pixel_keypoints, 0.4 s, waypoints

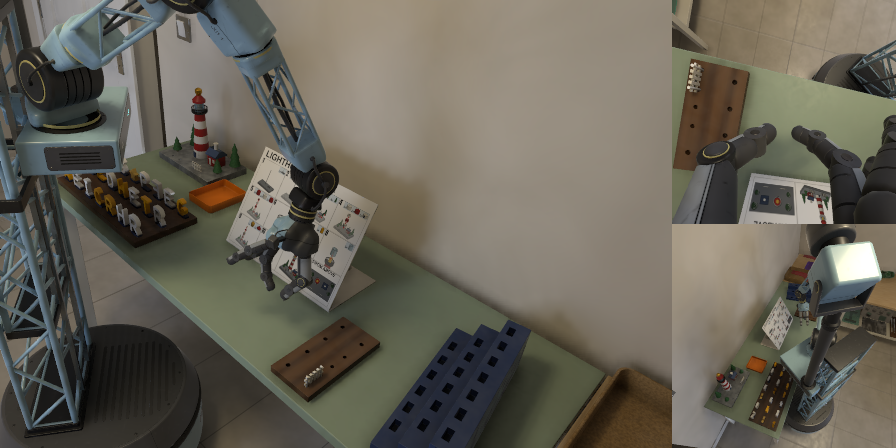R -131 144 1276, -31 89 33, -81 -43 40, 19, tips 0 -22 176, 30 125 157, 0 20 178, -30 123 158. Base. Camera 951, 8 -84 -54

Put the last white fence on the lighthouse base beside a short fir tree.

R496599409484679408469660415t500500500i500500500m500500500r500502498 B500500500
